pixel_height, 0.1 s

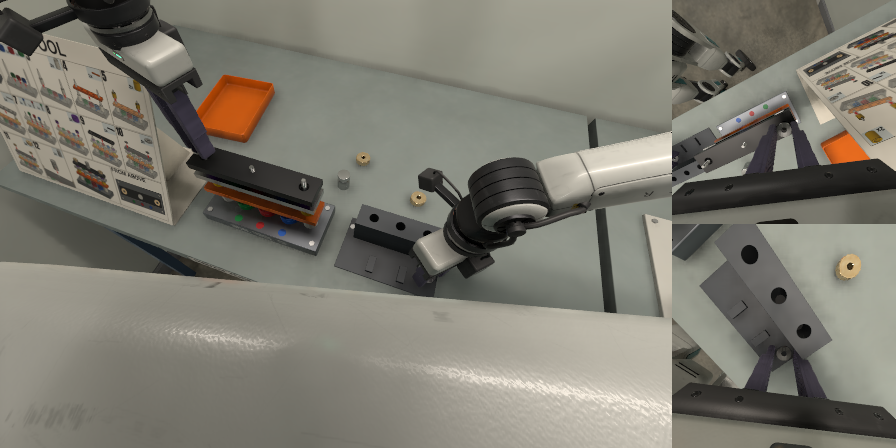R 173 492 156, 0 100 0, 91 0 42, 34. L -223 331 322, 0 100 0, -78 1 62, 27. Base. Head 5 62. Camera 508, 0 88 47, 100 0 0

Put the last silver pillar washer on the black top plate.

R429273016500500500485 L198145172500500500490 B500500500
